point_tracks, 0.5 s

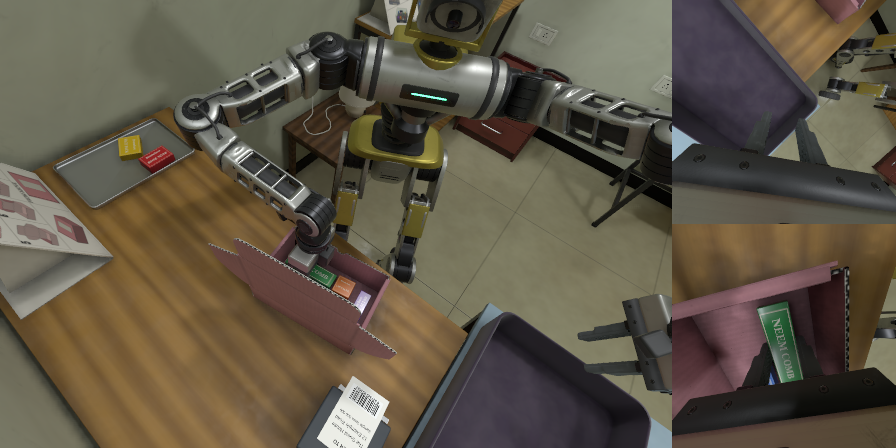R -60 103 769, -11 57 82, 49 -69 54, 33. L 385 192 499, -30 43 85, 13 -86 48, 35. Base. Camera 1500, 11 -57 -82
0: (311.6, 240.2, 0.671)
1: (302.8, 276.5, 0.754)
2: (315.0, 258.9, 0.783)
10: (688.4, 340.7, 0.397)
11: (587.9, 332.4, 0.513)
12: (596.7, 370.9, 0.486)
base: (0.000, 0.000, 0.000)

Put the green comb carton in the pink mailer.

0: (311.5, 243.1, 0.680)
1: (301.1, 281.1, 0.760)
2: (316.3, 259.0, 0.796)
